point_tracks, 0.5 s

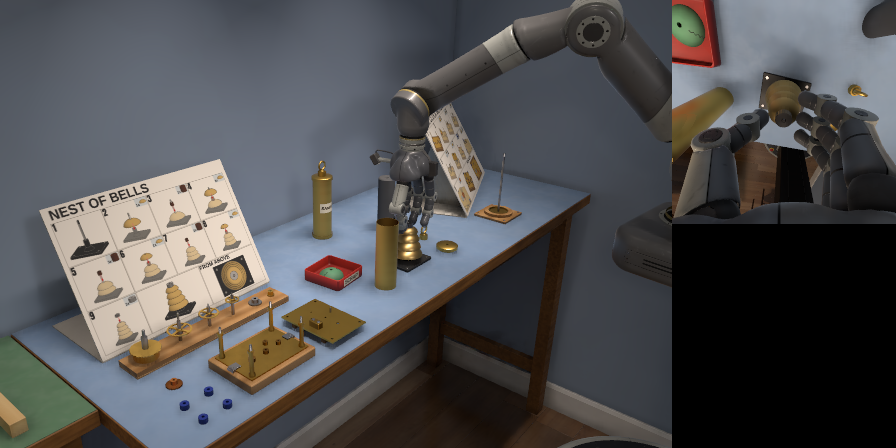R 172 -12 1539, 0 92 39, 52 -33 79, 37, tips 0 -33 176, 30 27 178, 0 27 178, -30 27 178. Camera 701, 0 -92 -39
0: (409.6, 170.2, 1.493)
1: (401.9, 222.0, 1.517)
2: (412.3, 214.4, 1.561)
3: (0.000, -0.033, 0.176)
4: (0.030, 0.027, 0.178)
5: (0.000, 0.027, 0.178)
6: (-0.030, 0.027, 0.178)

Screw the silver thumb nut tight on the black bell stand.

0: (410.0, 162.8, 1.485)
1: (402.5, 214.8, 1.511)
2: (412.3, 207.7, 1.553)
3: (0.000, -0.029, 0.176)
4: (0.030, 0.026, 0.178)
5: (0.000, 0.028, 0.178)
6: (-0.030, 0.026, 0.178)
